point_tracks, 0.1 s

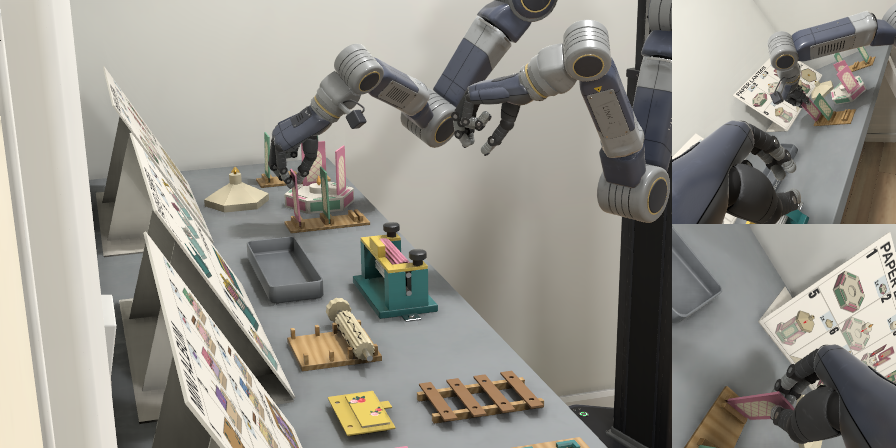R -76 -83 2034, -4 80 60, -97 11 -21, 0, tips 15 40 124, 24 54 125, 6 54 125, -10 40 63, -21 39 57. L 224 -129 1765, -26 85 46, 82 44 -36, 16, tips 15 -31 125, 23 -63 126, 7 -62 125, -10 -40 66, -21 -39 59. Base. Camera 630, -4 -95 -30
0: (294.5, 120.9, 1.962)
1: (298.4, 176.8, 2.036)
2: (287.6, 177.8, 2.032)
3: (0.015, 0.040, 0.124)
4: (0.024, 0.054, 0.125)
5: (0.006, 0.054, 0.125)
6: (-0.010, 0.040, 0.063)
7: (-0.021, 0.039, 0.057)
10: (501.8, 71.6, 1.710)
11: (487.0, 146.0, 1.759)
12: (467.1, 136.4, 1.772)
13: (0.015, -0.031, 0.125)
14: (0.023, -0.063, 0.126)
15: (0.007, -0.062, 0.125)
16: (-0.010, -0.040, 0.066)
17: (-0.021, -0.039, 0.059)
base: (0.000, 0.000, 0.000)

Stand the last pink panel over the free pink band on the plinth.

0: (294.1, 116.1, 1.960)
1: (298.0, 172.3, 2.034)
2: (287.2, 173.3, 2.030)
3: (0.016, 0.046, 0.122)
4: (0.023, 0.049, 0.124)
5: (0.006, 0.048, 0.124)
6: (-0.010, 0.040, 0.060)
7: (-0.020, 0.039, 0.056)
10: (501.8, 71.6, 1.710)
11: (487.1, 146.0, 1.758)
12: (467.1, 136.4, 1.772)
14: (0.024, -0.063, 0.126)
15: (0.007, -0.063, 0.125)
